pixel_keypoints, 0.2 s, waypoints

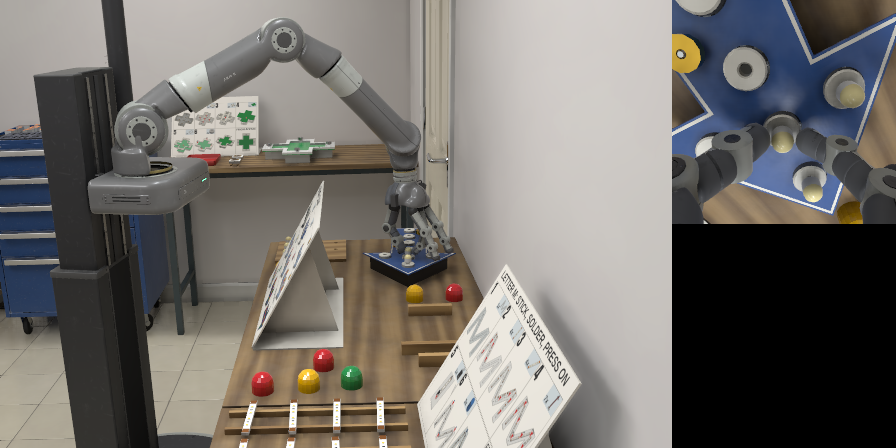R 191 58 2023, 8 97 25, 81 9 -58, 19, tips 0 -23 176, 30 101 174, 0 20 177, -30 95 177. Base. Camera 700, -3 -96 -28

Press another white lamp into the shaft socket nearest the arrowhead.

R569459499563524500579527498t500496500i500516489m500505500r500521487
